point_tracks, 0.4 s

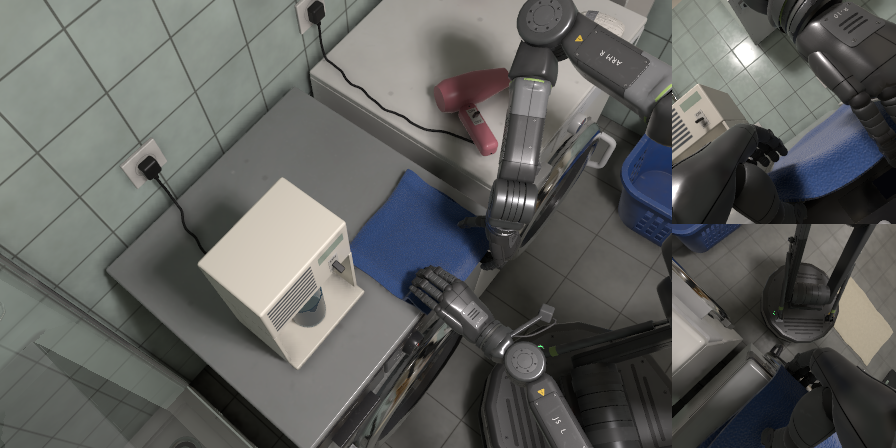R 284 26 1247, -48 6 88, 70 63 34, 64, tips 15 7 124, 21 87 125, 4 86 125, -12 88 122, -28 89 109. L 193 123 1192, -44 -15 88, 53 75 40, 62, tips 15 -8 125, 21 -85 125, 4 -86 125, -13 -86 122, -27 -88 109. Camera 2001, -9 -44 -89
0: (519.6, 233.6, 1.141)
1: (462.6, 223.0, 1.232)
2: (488.6, 248.8, 1.261)
3: (0.015, 0.007, 0.124)
4: (0.021, 0.087, 0.125)
5: (0.004, 0.086, 0.125)
6: (-0.012, 0.088, 0.122)
7: (-0.028, 0.089, 0.109)
10: (474.8, 303.6, 1.086)
11: (444.5, 301.8, 1.208)
12: (424.7, 271.6, 1.175)
13: (0.015, -0.008, 0.125)
14: (0.021, -0.085, 0.125)
15: (0.004, -0.086, 0.125)
16: (-0.013, -0.086, 0.122)
17: (-0.027, -0.088, 0.109)

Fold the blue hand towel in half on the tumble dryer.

0: (520.0, 228.0, 1.124)
1: (462.0, 217.6, 1.215)
2: (488.5, 243.9, 1.244)
5: (0.004, 0.087, 0.125)
10: (474.4, 299.5, 1.073)
11: (443.8, 298.2, 1.195)
12: (423.7, 267.5, 1.162)
14: (0.021, -0.086, 0.125)
